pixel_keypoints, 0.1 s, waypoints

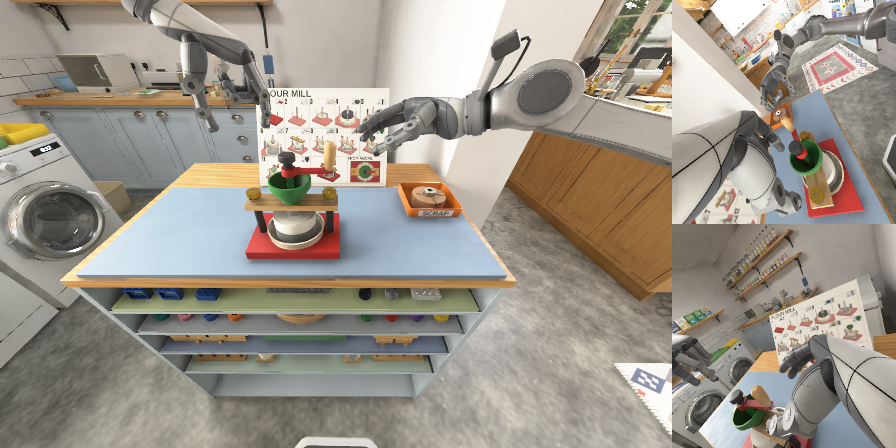R 65 -154 404, -88 45 14, -19 -61 77, 64, tips 12 11 134, 26 91 136, 7 91 135, -11 43 71. L -158 -167 364, 0 77 63, -96 18 -21, 42, tips 12 -11 134, 16 -91 136, 7 -47 80, -11 -43 71. Camera 380, 0 -77 -63

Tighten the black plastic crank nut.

R611314467556384470538359485t500500500i500500500m500500500r500500500 L353195484364348480402342493t500500500i500500500m500500500r500500500
